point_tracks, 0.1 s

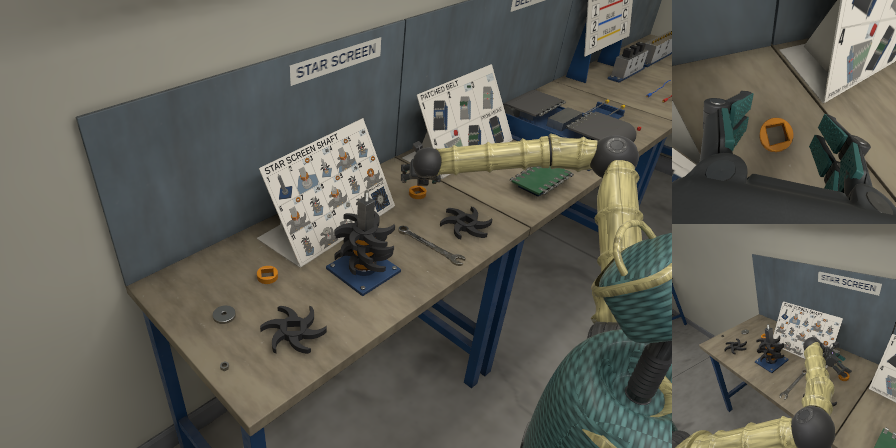R 272 -158 1853, 4 7 100, 100 4 -5, 85. Base. Camera 1062, 0 -80 -60
0: (422.6, 168.2, 1.733)
1: (402.5, 173.8, 1.855)
2: (434.8, 174.9, 1.850)
base: (0.000, 0.000, 0.000)

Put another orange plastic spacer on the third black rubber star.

0: (422.8, 171.2, 1.738)
1: (402.3, 176.2, 1.859)
2: (434.5, 177.2, 1.856)
